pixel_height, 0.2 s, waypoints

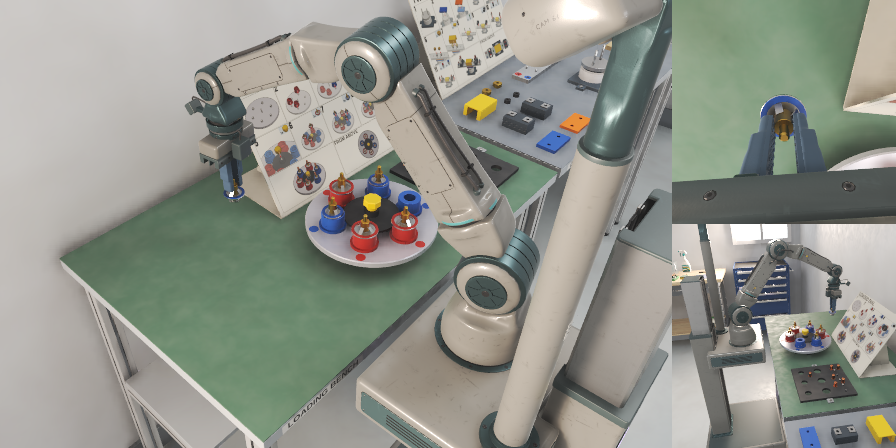R -207 747 1015, 0 100 1, 55 0 84, 15. Base. Camera 885, 0 64 76, 100 0 0

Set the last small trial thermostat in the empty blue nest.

R286179175499500499485 B500500500
